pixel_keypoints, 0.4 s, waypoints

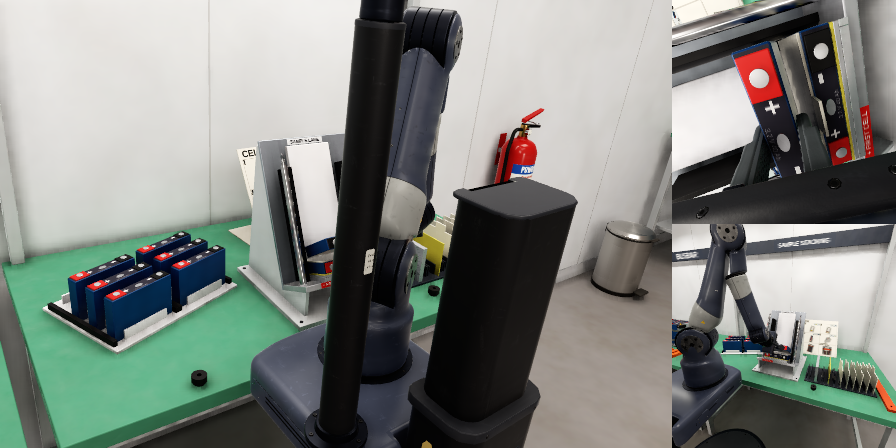R 33 35 1255, -52 23 82, 27 96 -10, 27. Base. Camera 704, 8 -91 -40

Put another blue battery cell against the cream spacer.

R537508516505518514508530516 B500500500
